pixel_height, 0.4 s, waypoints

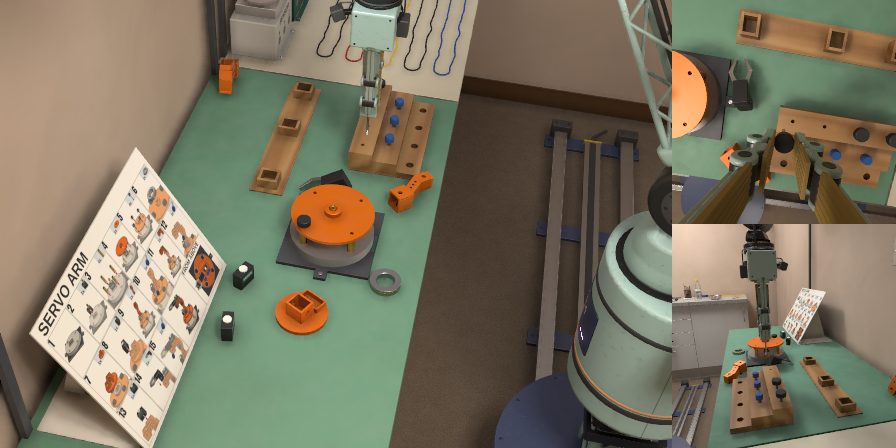R 111 1160 1514, 0 100 1, 18 -1 98, 24. Base. Camera 1339, 3 71 71, 100 -4 0

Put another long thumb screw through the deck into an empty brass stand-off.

R368114181498451500490 B500500500
